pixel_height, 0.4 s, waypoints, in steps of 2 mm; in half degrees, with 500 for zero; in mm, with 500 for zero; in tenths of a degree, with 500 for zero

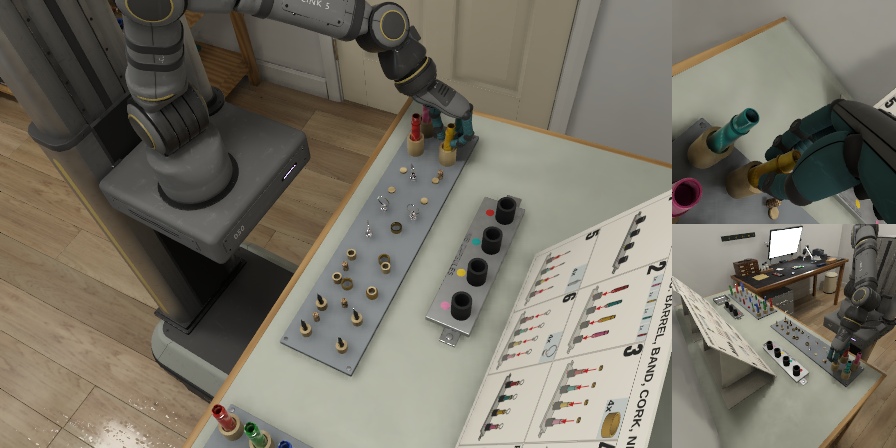R 101 719 682, 0 100 0, 87 0 -49, 10, tips 13 27 105, 20 50 106, 5 49 105. Base. Camera 1636, -9 80 59, 99 12 0

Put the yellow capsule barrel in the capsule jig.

R449131464500500500497t500502499i500497500m500498500 B500500500
